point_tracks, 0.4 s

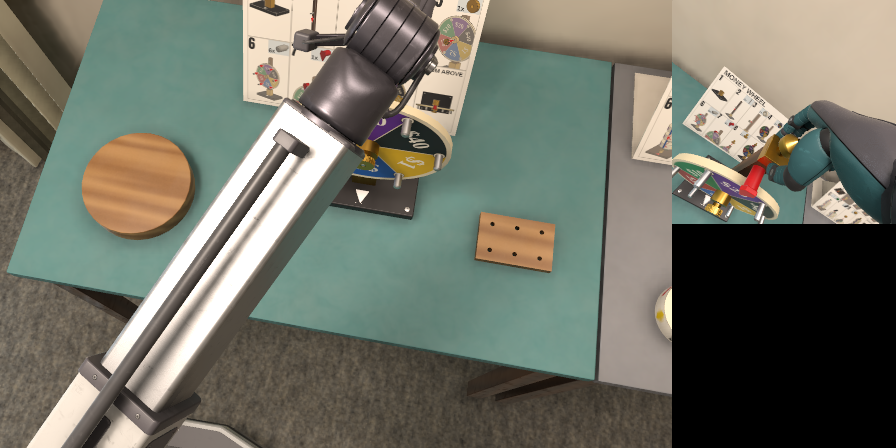R 56 -227 813, 1 26 97, 16 -95 26, 34, tips 15 19 122, 24 68 123, 6 68 123, -8 28 64, -17 31 56. Base. Camera 1131, 0 -32 -95
0: (385.5, -16.0, 0.697)
1: (376.1, 62.0, 0.806)
2: (382.2, 24.1, 0.820)
3: (0.015, 0.019, 0.122)
4: (0.024, 0.068, 0.123)
5: (0.006, 0.068, 0.123)
6: (-0.008, 0.028, 0.064)
7: (-0.017, 0.031, 0.056)
base: (0.000, 0.000, 0.000)

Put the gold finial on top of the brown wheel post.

0: (384.9, -11.0, 0.706)
1: (376.6, 60.1, 0.816)
2: (380.9, 33.0, 0.827)
3: (0.016, 0.036, 0.118)
4: (0.023, 0.060, 0.121)
5: (0.005, 0.061, 0.121)
6: (-0.008, 0.029, 0.064)
7: (-0.017, 0.031, 0.057)
